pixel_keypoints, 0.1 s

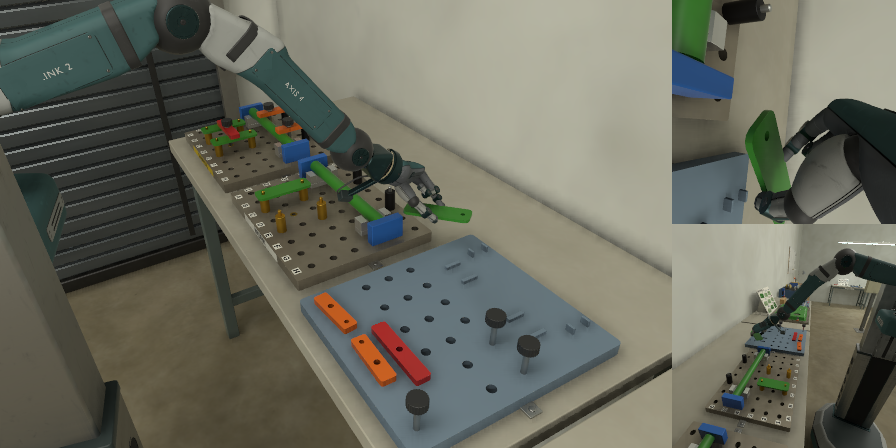R 197 -28 1063, 65 75 16, 41 -52 75, 23, tips 15 22 124, 15 75 125, 6 45 63. Base. Camera 1529, -6 -84 -54

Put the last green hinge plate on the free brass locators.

R560408500596482505600472494t500518496i502481496m500500500 B444497573
